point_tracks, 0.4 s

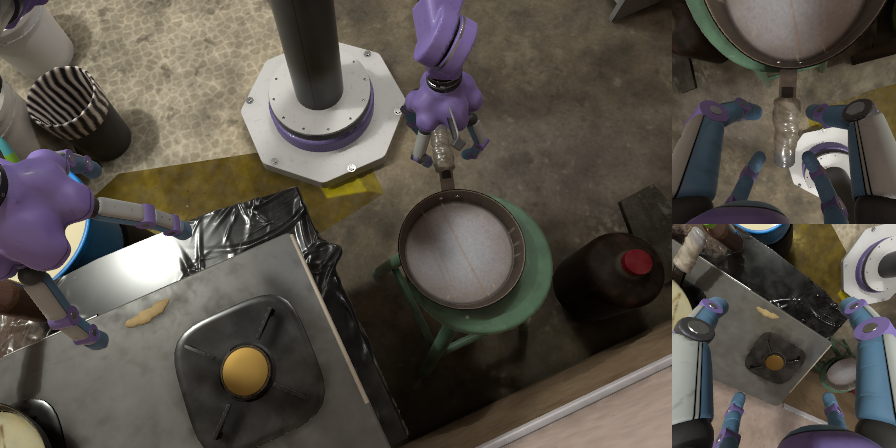R -295 30 590, 8 32 94, 98 -21 -1, 195, tips 0 -110 179, 109 0 179, 0 109 179, -109 0 179. L 217 -170 990, 18 42 89, -60 76 -23, 90, tips 0 55 179, 55 0 179, 0 -55 178, -55 0 179. Camera 1411, -8 -32 -94
0: (23.9, 214.4, 0.477)
1: (5.6, 266.7, 0.591)
2: (178.1, 229.2, 0.588)
3: (0.000, -0.110, 0.179)
4: (0.109, 0.000, 0.179)
5: (0.000, 0.109, 0.179)
6: (-0.109, 0.000, 0.179)
10: (442.5, 101.7, 0.883)
11: (426.6, 159.3, 0.977)
12: (456.6, 120.2, 1.003)
13: (0.000, 0.055, 0.179)
14: (0.055, 0.000, 0.179)
15: (0.000, -0.055, 0.178)
16: (-0.055, 0.000, 0.179)

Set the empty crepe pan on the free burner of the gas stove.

10: (466.3, 93.6, 0.835)
11: (443.9, 153.2, 0.923)
12: (472.4, 127.6, 0.949)
13: (0.000, 0.041, 0.179)
14: (0.041, 0.000, 0.179)
15: (0.000, -0.043, 0.179)
16: (-0.041, 0.000, 0.179)
